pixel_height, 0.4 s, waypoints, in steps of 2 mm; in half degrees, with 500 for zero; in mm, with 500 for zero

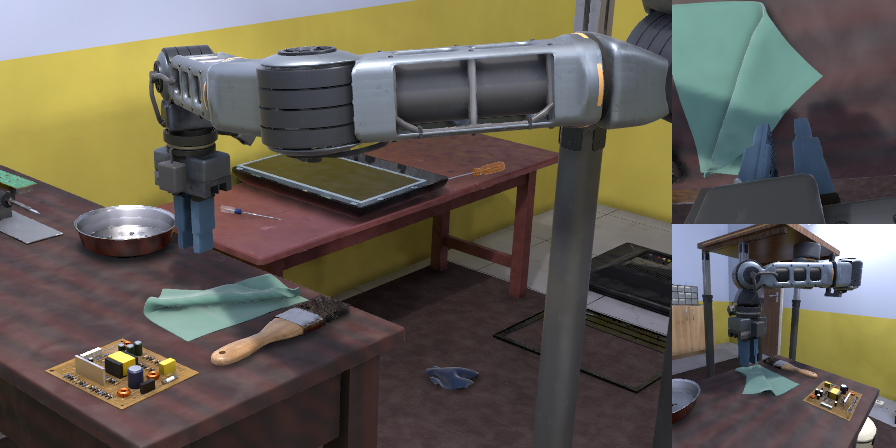R -176 528 1398, 3 100 -1, -78 3 63, 18. Camera 1355, 1 34 94, 100 -2 0

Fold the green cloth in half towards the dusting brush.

R164257399501514502500
